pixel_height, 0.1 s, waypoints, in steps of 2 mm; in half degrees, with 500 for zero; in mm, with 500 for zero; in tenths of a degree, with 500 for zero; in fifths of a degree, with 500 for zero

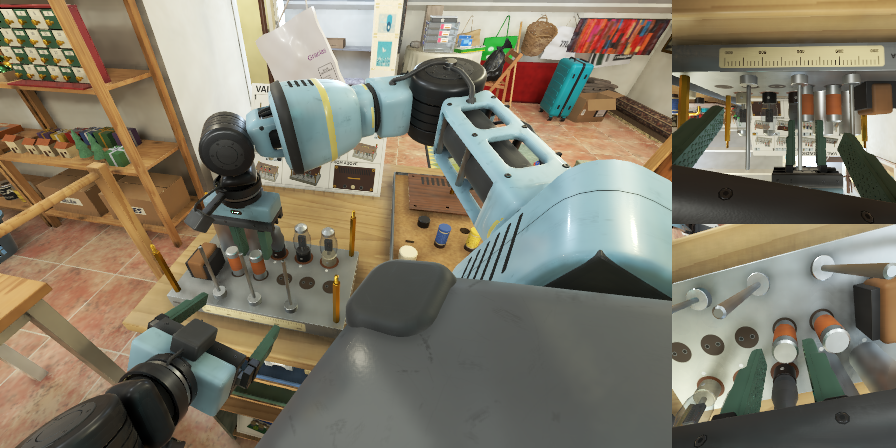R -150 372 369, 0 100 0, -98 0 21, 36. L -147 368 225, 21 45 87, -92 -20 33, 110. Base. Head -55 40. Camera 1322, 0 64 77, 100 0 0

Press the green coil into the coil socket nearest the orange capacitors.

R250232496500500500500 L234317478 B500500500 E504499
